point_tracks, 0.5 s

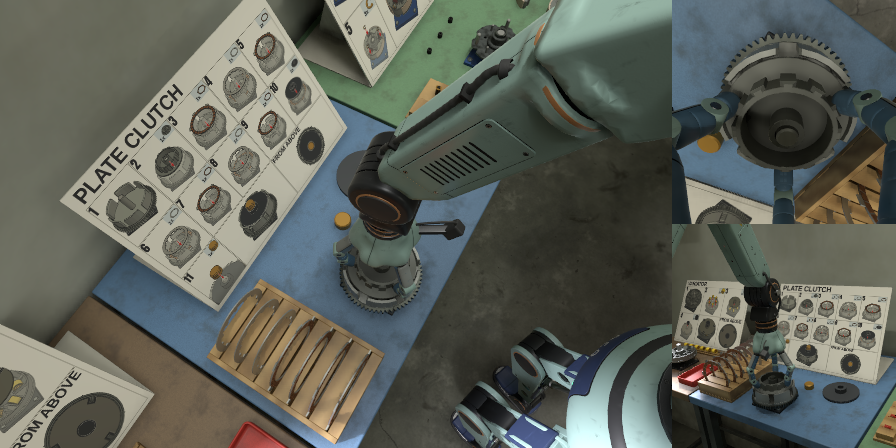R 71 55 706, 5 41 91, -51 80 -33, 79, tips 0 -46 146, 42 25 147, -41 23 146. Base. Camera 747, -6 -41 -91
0: (384.4, 227.8, 0.597)
1: (395.9, 232.9, 0.722)
2: (365.4, 285.8, 0.690)
3: (0.000, -0.046, 0.146)
4: (0.042, 0.025, 0.147)
5: (-0.041, 0.023, 0.146)
base: (0.000, 0.000, 0.000)

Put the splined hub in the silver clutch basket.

0: (384.0, 231.1, 0.605)
1: (393.2, 239.3, 0.728)
2: (367.6, 283.8, 0.701)
3: (0.000, -0.024, 0.142)
4: (0.013, 0.009, 0.139)
5: (-0.011, 0.007, 0.137)
